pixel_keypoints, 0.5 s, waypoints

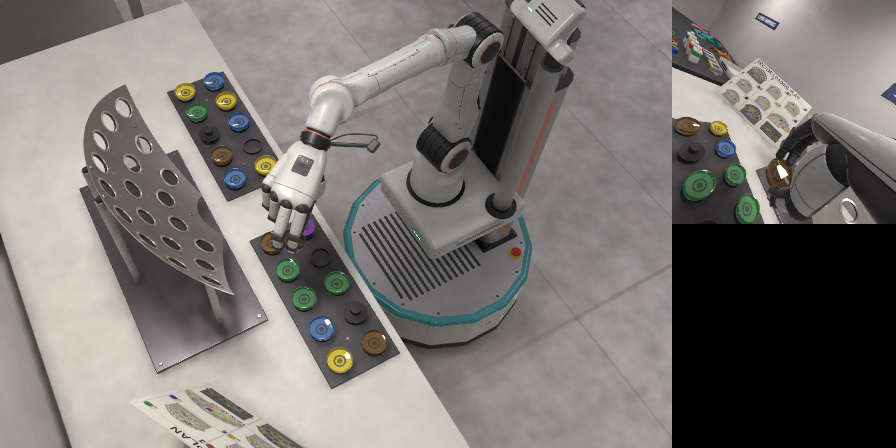R -89 25 1456, -21 77 61, -34 53 -78, 46, tips 21 33 176, 34 100 178, 8 100 177, -14 61 80, -31 59 72. Base. Camera 2254, 0 -54 -84

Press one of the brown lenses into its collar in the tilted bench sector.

R420449450398532408392536405t504537489i498481495m500483494r500500500l501500500 B500500500
